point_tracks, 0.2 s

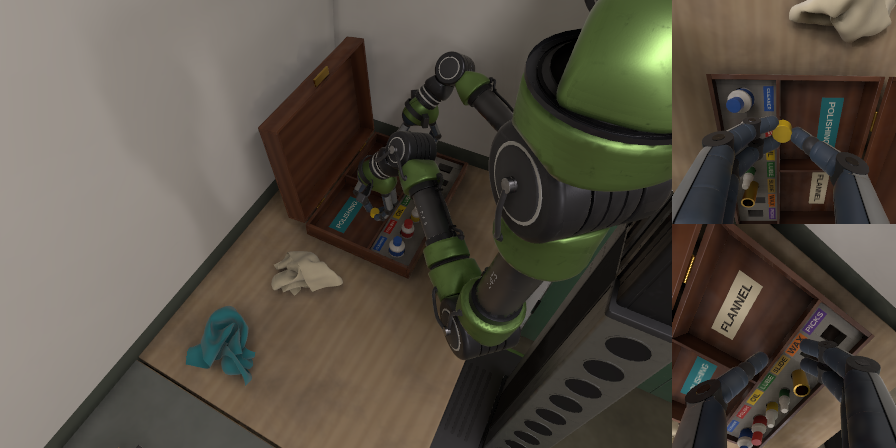R 213 -206 1242, 4 61 79, 98 -17 8, 34, tips 0 -26 145, 12 25 146, -12 25 147. L 92 -34 1101, 2 62 79, -83 -43 36, 10, tips 0 15 145, 12 -14 146, -12 -10 146. Base. Camera 983, -3 -61 -79
0: (419.7, 109.5, 1.147)
1: (405.2, 147.3, 1.240)
2: (424.9, 144.2, 1.244)
3: (0.000, -0.026, 0.145)
4: (0.012, 0.025, 0.146)
5: (-0.012, 0.025, 0.147)
10: (376.0, 173.1, 1.006)
11: (368.4, 206.1, 1.106)
12: (379.2, 211.4, 1.095)
13: (0.000, 0.015, 0.145)
14: (0.012, -0.014, 0.146)
15: (-0.012, -0.010, 0.146)
base: (0.000, 0.000, 0.000)

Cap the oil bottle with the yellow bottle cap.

0: (419.7, 109.5, 1.147)
1: (405.1, 147.4, 1.240)
2: (425.0, 144.3, 1.244)
3: (0.000, -0.025, 0.145)
10: (395.1, 165.1, 1.020)
11: (388.8, 199.0, 1.118)
12: (395.7, 202.9, 1.110)
13: (0.000, 0.004, 0.141)
14: (0.012, -0.003, 0.142)
15: (-0.012, -0.002, 0.143)
